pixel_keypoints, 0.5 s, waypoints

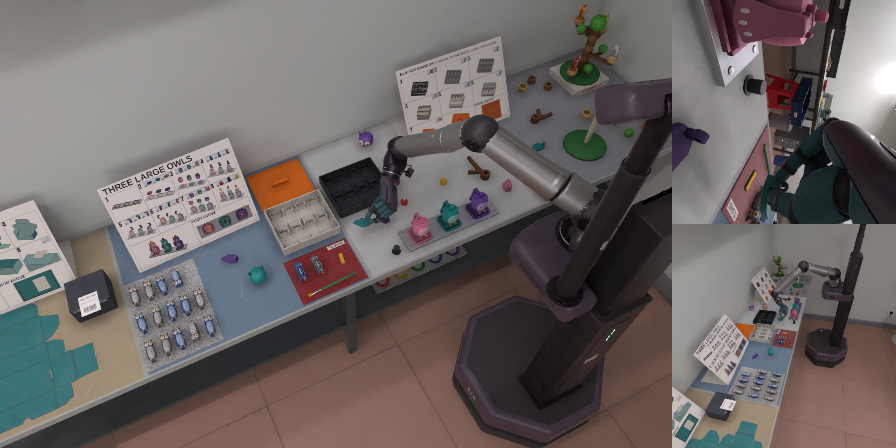R 111 -21 1790, -71 64 31, 42 73 -54, 0, tips 15 37 124, 16 59 125, 7 44 67, -10 41 59, -21 40 54. Base. Camera 1526, -5 -58 -81

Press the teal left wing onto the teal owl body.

R575428432552457462555466464t500504499i500496499m500500501r500500501l500500501 B500500500
